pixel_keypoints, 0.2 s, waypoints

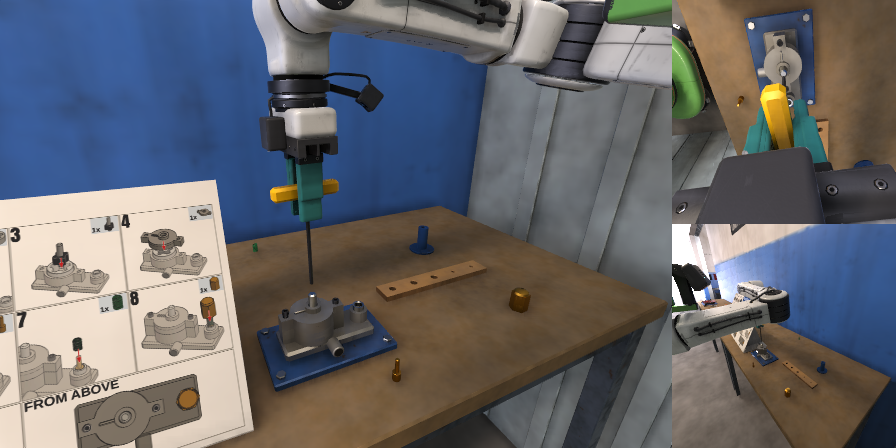R -39 -21 426, 2 93 37, -46 -32 83, 20. Base. Camera 364, -2 -93 -37

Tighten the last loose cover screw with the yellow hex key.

R461329494470478517463472475 B500500500
